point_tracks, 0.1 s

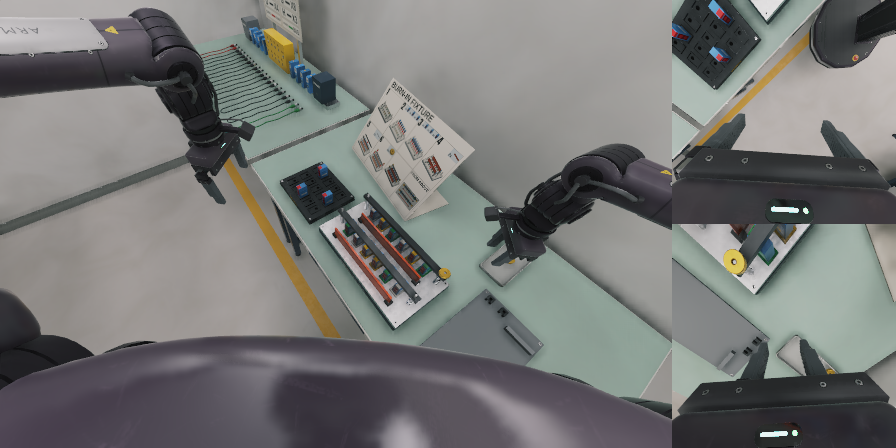R 406 73 607, -1 54 84, 13 -83 54, 44. L -252 -106 575, 1 55 84, -23 82 -53, 110. Base. Camera 699, 0 -54 -84
0: (526.8, 226.7, 0.506)
1: (497.4, 263.2, 0.590)
2: (491.7, 240.5, 0.624)
10: (208.3, 137.1, 0.475)
11: (217.7, 199.8, 0.541)
12: (242.4, 161.0, 0.610)
base: (0.000, 0.000, 0.000)

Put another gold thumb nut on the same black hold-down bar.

0: (535.2, 224.9, 0.512)
1: (507.0, 260.5, 0.597)
2: (497.7, 239.7, 0.629)
